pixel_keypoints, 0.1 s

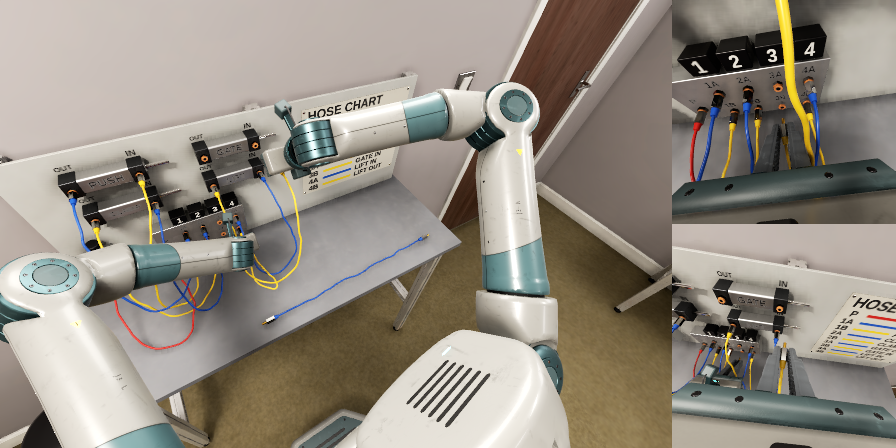R -139 -143 766, -40 -2 92, 86 -35 37, 14. L -330 65 950, -40 -1 92, 86 -35 37, 14. Base. Camera 868, 6 -65 -75

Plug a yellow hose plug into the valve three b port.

R456400500440415503447411496 L396534501396527498389531504 B500500500
